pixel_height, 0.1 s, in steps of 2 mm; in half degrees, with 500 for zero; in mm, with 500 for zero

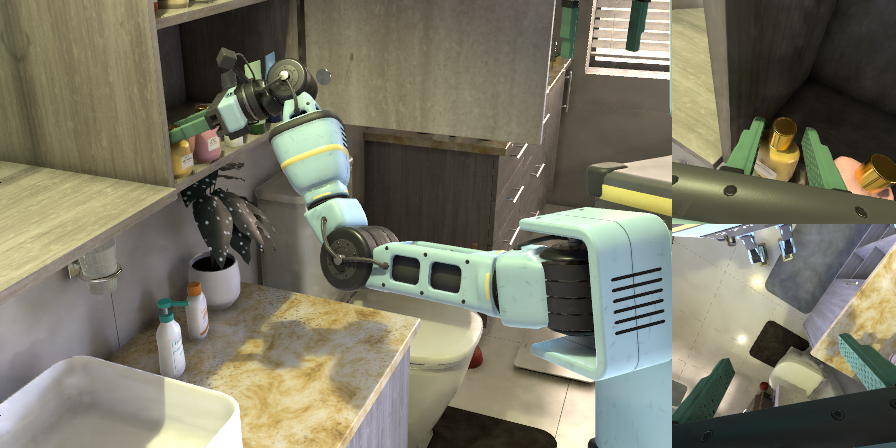R 398 220 1132, 0 100 0, -93 0 -36, 110. L -270 357 1187, -93 36 3, 3 0 100, 40. Camera 1690, -1 41 91, 100 2 0

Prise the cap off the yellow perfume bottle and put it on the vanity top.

R600045735 L173131666500500500500
